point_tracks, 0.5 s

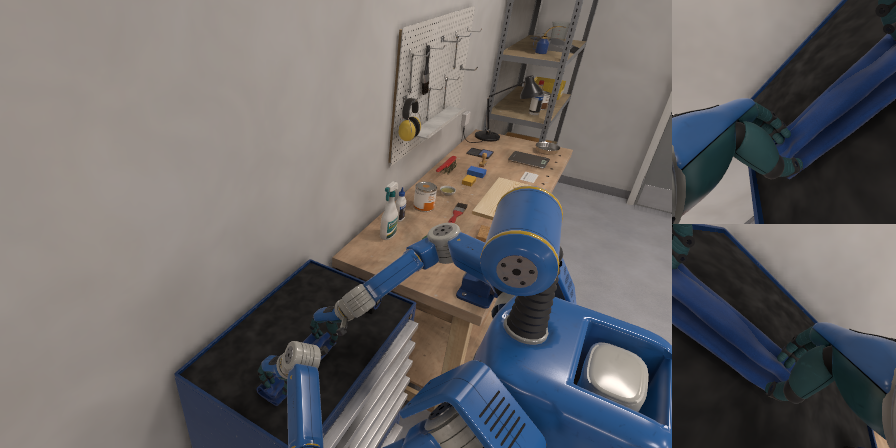R -34 352 1428, -2 85 53, -82 -32 48, 37, tips 15 21 124, 21 73 125, 4 72 126. L -161 447 1279, -2 85 53, 82 32 -48, 37, tips 15 -21 125, 21 -73 125, 4 -73 125. Base. Camera 2059, 2 -85 -53
0: (324.2, 307.7, 1.365)
1: (331.5, 341.0, 1.414)
2: (316.6, 332.9, 1.442)
3: (0.015, 0.021, 0.124)
4: (0.021, 0.073, 0.125)
5: (0.004, 0.072, 0.126)
10: (274.3, 354.6, 1.215)
11: (284.6, 389.8, 1.265)
12: (268.9, 379.8, 1.293)
13: (0.015, -0.021, 0.125)
14: (0.021, -0.073, 0.125)
15: (0.004, -0.073, 0.125)
base: (0.000, 0.000, 0.000)

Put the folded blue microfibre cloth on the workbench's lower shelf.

0: (334.2, 311.2, 1.343)
1: (340.3, 344.4, 1.396)
2: (325.0, 335.8, 1.422)
10: (285.4, 358.8, 1.196)
11: (294.4, 394.0, 1.247)
12: (278.2, 383.5, 1.274)
13: (0.015, -0.020, 0.125)
14: (0.022, -0.073, 0.125)
